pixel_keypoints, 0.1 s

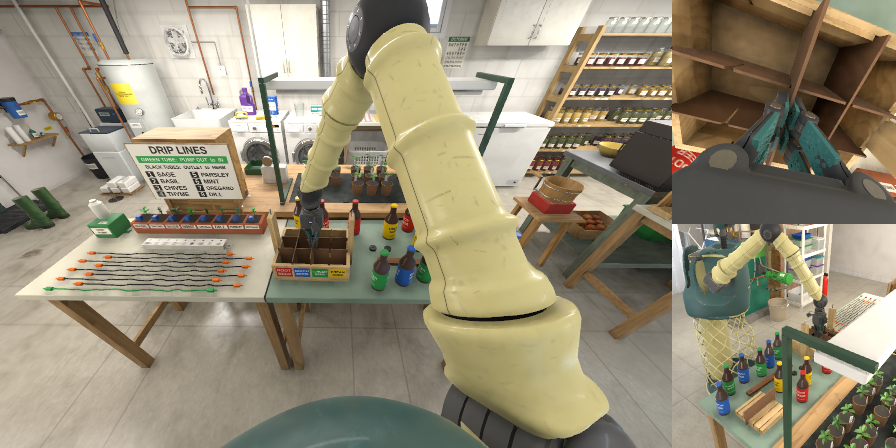R -89 70 893, -1 78 62, -100 -3 2, 2. Base. Camera 1515, 0 -78 -62

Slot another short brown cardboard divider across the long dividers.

R476494514479530513476530512 B500500500
